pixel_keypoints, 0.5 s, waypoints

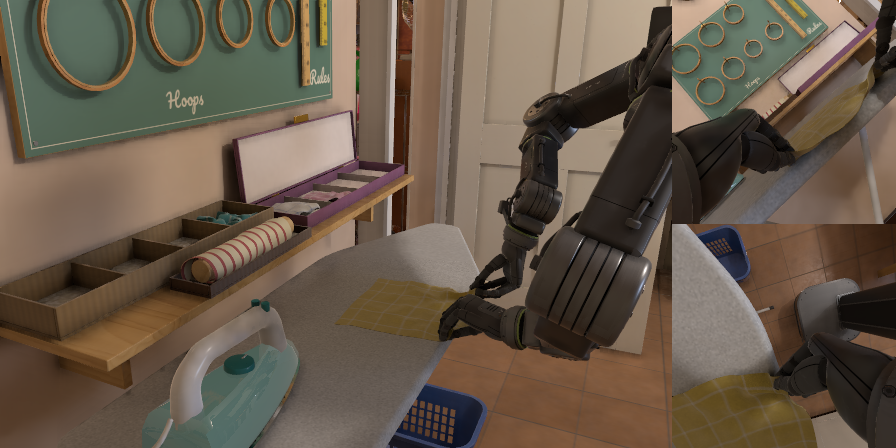R 275 124 1137, -85 52 12, 53 80 28, 0, tips 11 35 105, 14 43 105, 4 44 107, -10 36 101, -23 39 91. L 192 180 975, -51 58 63, 57 78 -26, 0, tips 12 -35 105, 16 -44 106, 5 -40 106, -11 -38 102, -23 -40 92. Base. Camera 1366, 0 -95 -30

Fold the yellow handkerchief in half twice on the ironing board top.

R690518489632559493637571492t505524489i502486494m500491496r500500500l500500500 L652561490610629490601611493t504476489i500514495m499507496r500500500l500499500 B500500500
